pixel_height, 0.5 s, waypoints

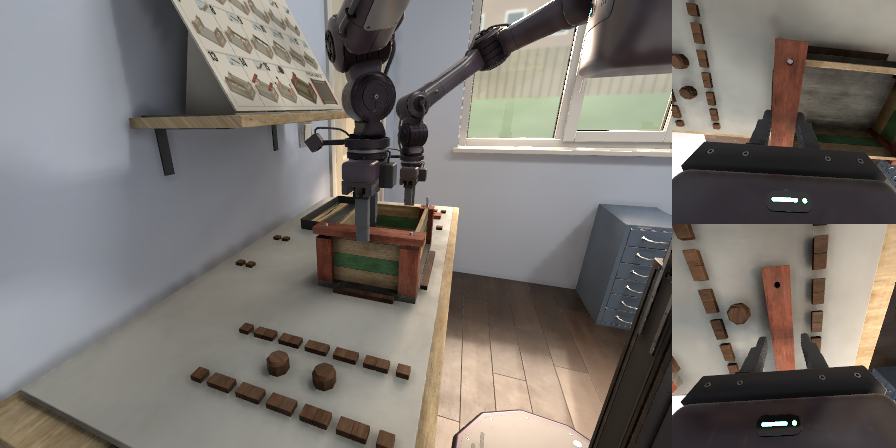R 218 278 920, 0 100 0, 37 0 93, 48. L 47 192 495, 0 100 -1, 37 1 93, 33. Camera 323, -1 34 94, 100 3 0

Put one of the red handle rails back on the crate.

R409204045500500500500 L366232125500501499467
